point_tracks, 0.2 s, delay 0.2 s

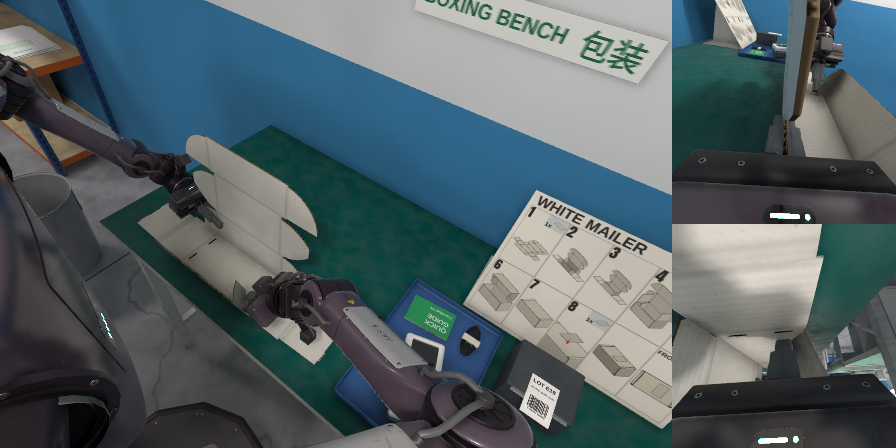R -182 159 790, -62 13 77, -59 57 -57, 0. L -281 -5 887, 74 65 -17, -59 52 -62, 3. Base. Camera 732, 9 -67 -74
0: (279.1, 297.7, 0.697)
1: (254.6, 293.1, 0.795)
2: (247.9, 299.4, 0.784)
10: (186.3, 189.9, 0.907)
11: (215.9, 223.3, 0.880)
12: (223.2, 218.6, 0.894)
base: (0.000, 0.000, 0.000)

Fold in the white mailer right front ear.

0: (277.3, 297.4, 0.697)
1: (252.5, 292.7, 0.795)
2: (245.7, 299.1, 0.783)
10: (186.2, 190.1, 0.906)
11: (215.9, 223.7, 0.879)
12: (223.3, 218.8, 0.893)
